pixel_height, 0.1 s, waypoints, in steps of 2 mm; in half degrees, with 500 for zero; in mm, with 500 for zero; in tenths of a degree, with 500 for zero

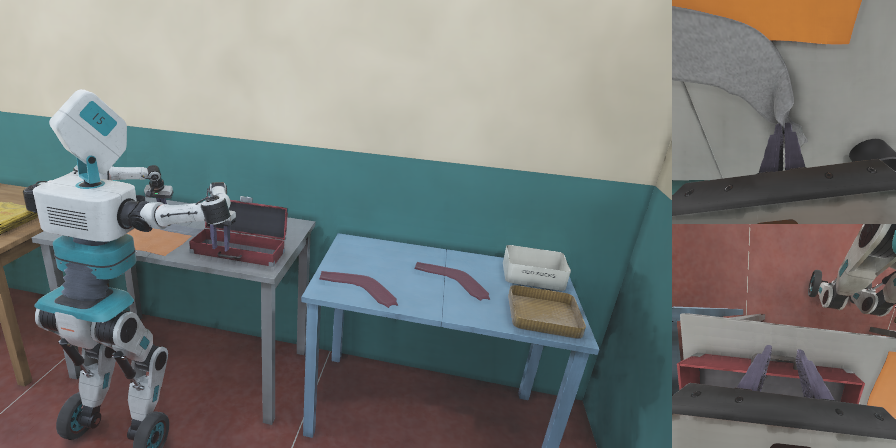R -445 955 1860, 0 100 0, -96 0 26, 46. L -846 1015 2341, 0 94 35, -100 0 1, 4. Base. Camera 1895, 2 40 91, 100 -5 0

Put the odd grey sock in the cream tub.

R220246470 L163207455499501500501
